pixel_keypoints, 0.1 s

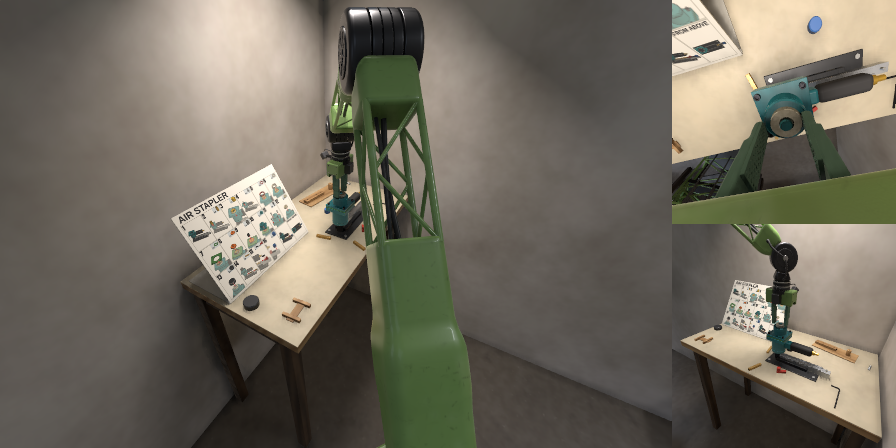R 15 -114 1083, 0 81 59, 50 -51 70, 45. Base. Head -23 35. Camera 707, 0 -82 -57

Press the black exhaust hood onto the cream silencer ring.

R498407470492461465503446479 B500500500
